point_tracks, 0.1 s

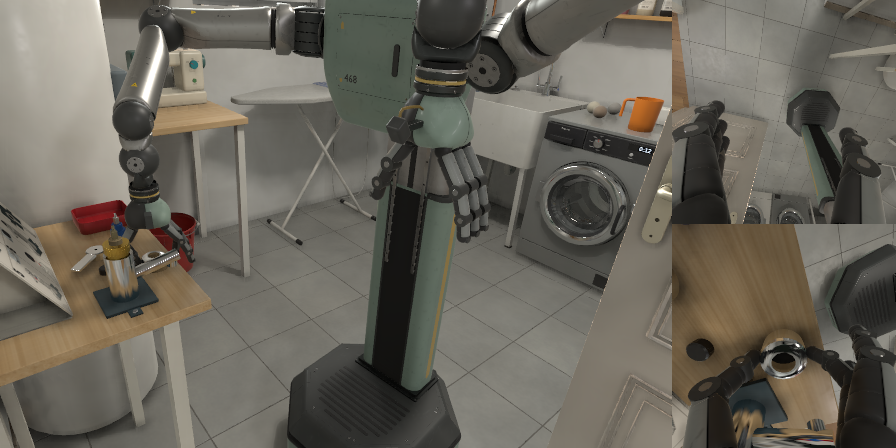R -411 77 1047, -4 90 44, 92 -14 37, 51, tips 0 -36 145, 23 79 145, 0 33 146, -23 78 145. L 114 -24 608, -4 90 44, -73 -33 60, 126, tips 0 76 145, 23 -74 147, 0 -74 147, -23 -74 147. Base. Camera 573, 5 -90 -44
0: (146.1, 208.7, 0.993)
1: (136.4, 259.5, 1.033)
2: (169.9, 254.3, 1.060)
3: (0.000, -0.036, 0.145)
4: (0.023, 0.079, 0.145)
5: (0.000, 0.033, 0.146)
6: (-0.023, 0.078, 0.145)
10: (434.5, 113.3, 0.555)
11: (378.2, 188.6, 0.652)
12: (472.0, 223.0, 0.564)
13: (0.000, 0.076, 0.145)
14: (0.023, -0.074, 0.147)
15: (0.000, -0.074, 0.147)
16: (-0.023, -0.074, 0.147)
base: (0.000, 0.000, 0.000)

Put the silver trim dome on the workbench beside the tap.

0: (146.1, 206.9, 0.992)
1: (133.0, 258.4, 1.029)
2: (173.1, 252.2, 1.061)
3: (0.000, -0.044, 0.145)
4: (0.023, 0.091, 0.138)
5: (0.000, 0.042, 0.146)
6: (-0.023, 0.090, 0.139)
10: (434.5, 113.4, 0.555)
11: (378.2, 188.7, 0.652)
12: (472.0, 223.2, 0.564)
